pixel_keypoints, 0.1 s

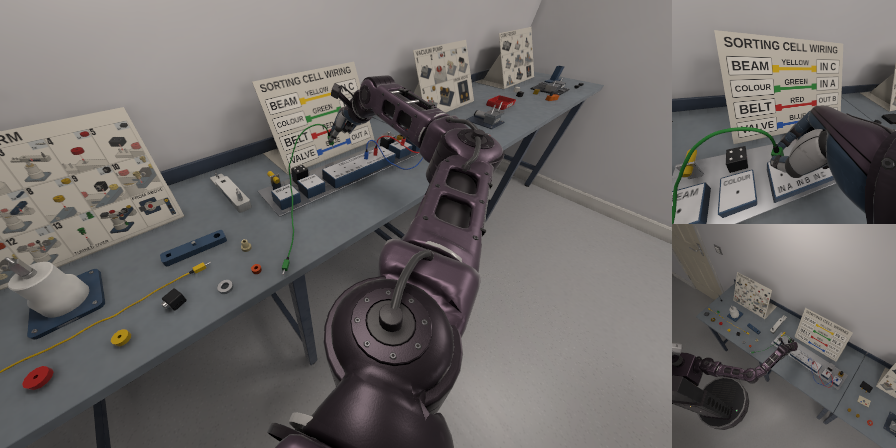R -13 -246 713, -53 60 60, 2 -70 72, 2, tips 12 27 104, 14 47 106, 5 37 53, -9 36 47, -19 35 43. Base. Head -68 44. Camera 497, 0 -72 -70

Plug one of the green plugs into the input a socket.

R524339562495385557497381548t503518494i504482492m500500500r500500500l500500500 B500500500
